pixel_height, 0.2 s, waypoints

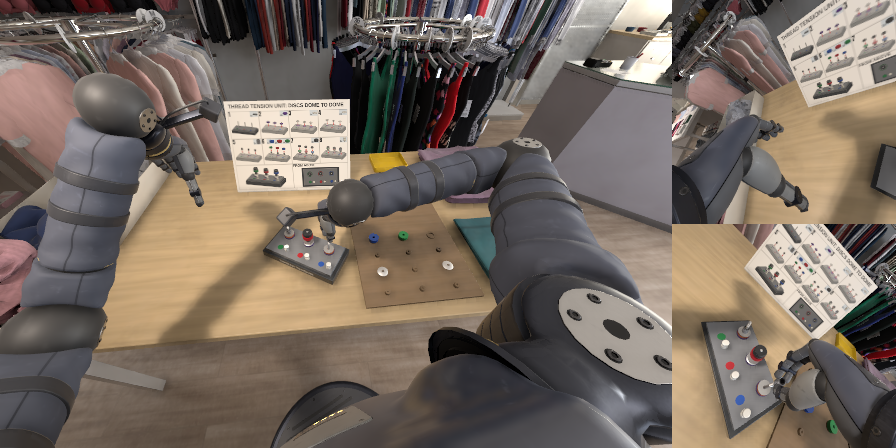R -18 432 358, 0 100 0, -24 0 97, 7, tips 15 36 124, 24 57 125, 6 58 124, -10 41 60, -21 40 54. L -305 303 391, 0 100 0, 47 0 -88, 96, tips 15 12 123, 21 -106 124, 4 -106 125, -13 -107 122, -28 -104 102. Base. Camera 541, 0 74 67, 100 0 0

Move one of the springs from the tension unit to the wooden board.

R328233110500500500493t501503499i500499500m500499500r500500500l501500500 L195184237 B500500500
